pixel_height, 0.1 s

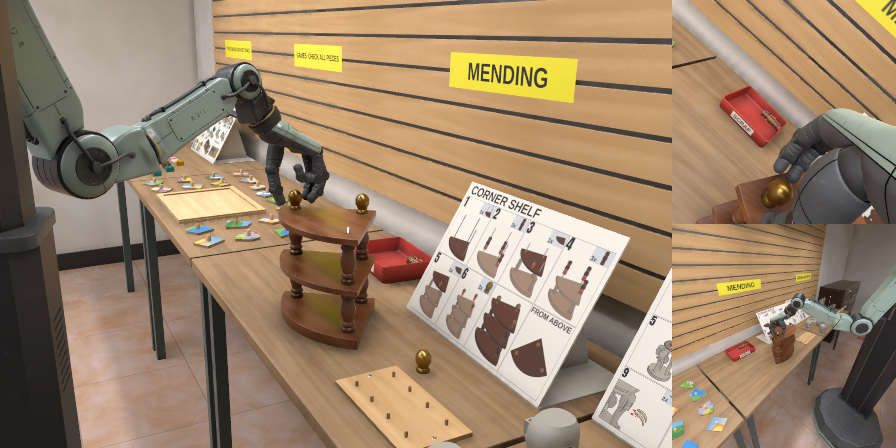R -84 328 1300, 1 100 -1, 85 0 53, 45, tips 19 24 148, 31 88 150, 9 88 150, -13 48 80. Base. Camera 576, 0 29 96, 100 0 0

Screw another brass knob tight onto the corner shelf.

R294194248501468501501t500500500i499501500m500500500r500500499
